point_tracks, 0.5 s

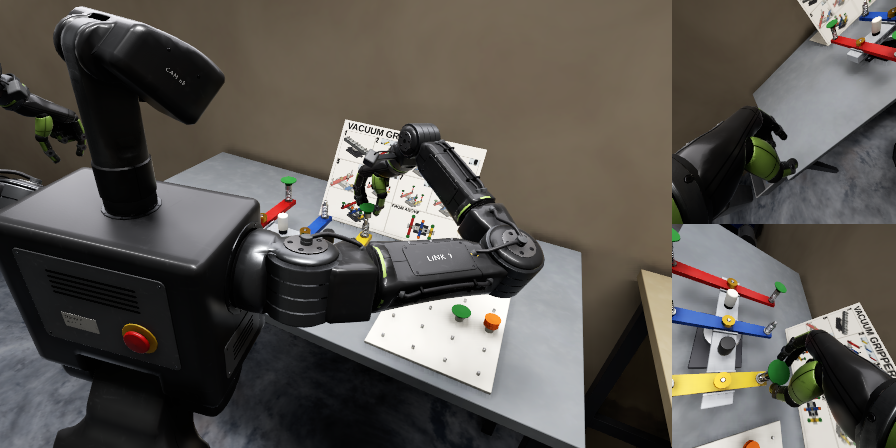R 78 -44 980, -6 84 54, -55 -48 68, 36, tips 16 21 124, 24 73 126, 6 71 125, -10 41 61, -22 40 55. L -590 -155 920, -6 85 53, -56 41 -72, 20, tips 15 -22 124, 15 -71 125, 7 -44 74, -10 -40 66, -21 -39 60. Base. Camera 660, 6 -85 -53
0: (374.4, 156.7, 0.916)
1: (375.9, 209.6, 0.961)
2: (361.4, 198.9, 1.000)
3: (0.016, 0.021, 0.124)
4: (0.024, 0.073, 0.126)
5: (0.006, 0.071, 0.125)
6: (-0.010, 0.041, 0.061)
7: (-0.022, 0.040, 0.055)
10: (50.2, 97.8, 0.856)
11: (56.9, 155.4, 0.905)
12: (75.7, 150.1, 0.934)
13: (0.015, -0.022, 0.124)
14: (0.015, -0.071, 0.125)
15: (0.007, -0.044, 0.074)
16: (-0.010, -0.040, 0.066)
17: (-0.021, -0.039, 0.060)
base: (0.000, 0.000, 0.000)

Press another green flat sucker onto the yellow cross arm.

0: (374.9, 151.8, 0.911)
1: (374.4, 203.7, 0.961)
2: (363.6, 196.0, 0.989)
3: (0.015, 0.026, 0.124)
4: (0.024, 0.070, 0.125)
5: (0.006, 0.069, 0.125)
10: (50.0, 97.8, 0.856)
11: (56.8, 155.4, 0.905)
12: (75.6, 150.1, 0.934)
13: (0.014, -0.022, 0.124)
14: (0.015, -0.072, 0.125)
15: (0.007, -0.043, 0.074)
17: (-0.021, -0.040, 0.060)
